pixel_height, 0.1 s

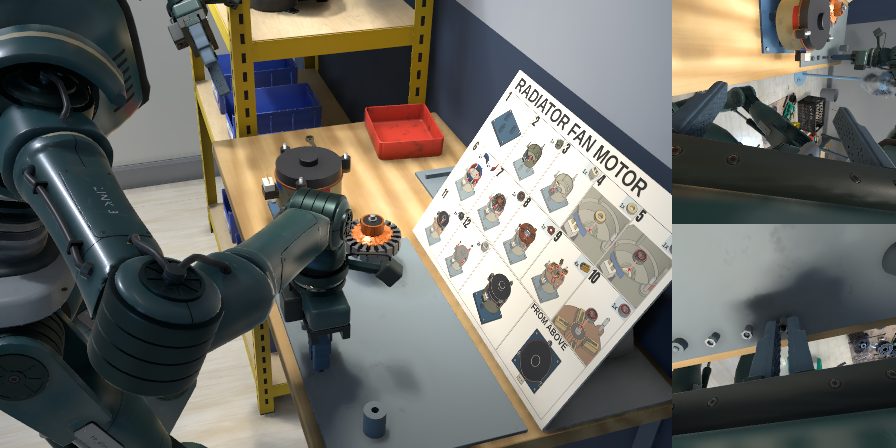R -16 679 680, 0 100 0, 27 0 -96, 9. L -202 532 1204, 40 59 -70, -5 -75 -66, 110. Base. Camera 711, 0 57 82, 100 -1 0

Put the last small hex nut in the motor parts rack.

R318356030500500500497 L215073178 B500500500
